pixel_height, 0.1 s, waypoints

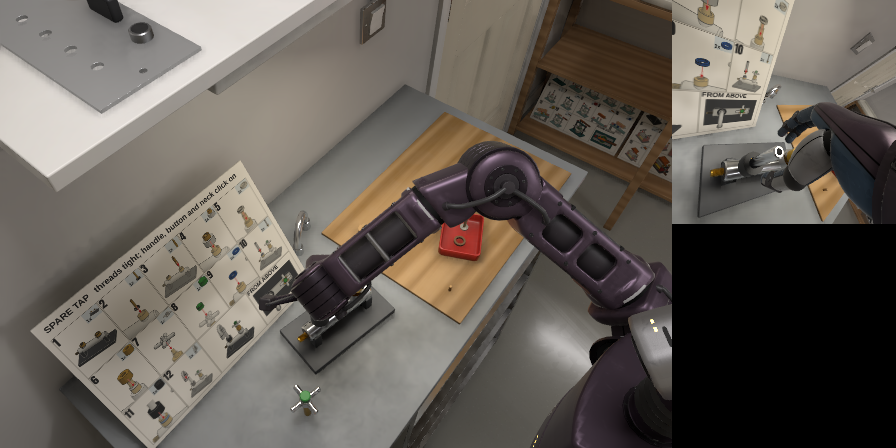R -39 800 464, 0 100 0, 0 0 100, 47, tips 12 10 105, 20 69 105, 6 69 105, -8 34 54, -18 33 48. Base. Camera 965, -1 79 61, 100 1 0

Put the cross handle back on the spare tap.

R311308192500457500501t500500500i501500500m500500500r500500501l501500502 B500500500
